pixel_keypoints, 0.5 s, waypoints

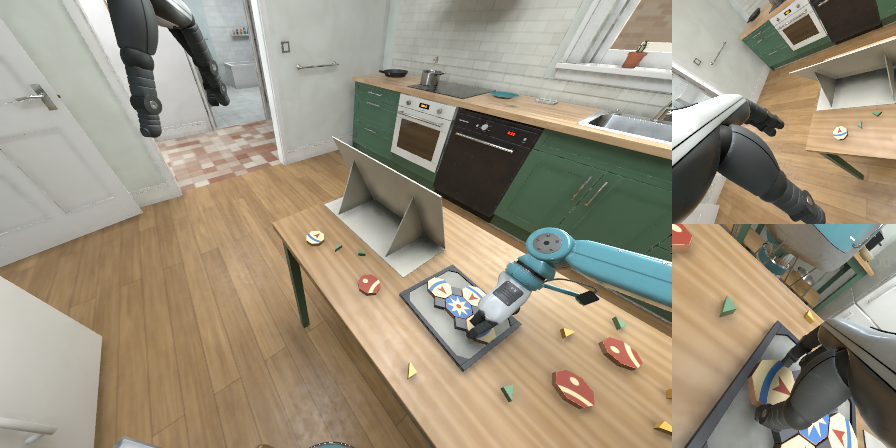R 331 235 511, 0 74 67, -88 31 -35, 36, tips 16 12 124, 15 81 125, 6 45 63. L -169 -135 260, 0 74 67, -19 66 -73, 96, tips 15 12 123, 21 -106 124, 4 -106 125. Base. Camera 541, 0 -75 -67

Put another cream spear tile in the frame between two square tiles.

R673606482654639487636657482t500495500i501505500m500500500 L291111504315350502382308502 B500500500
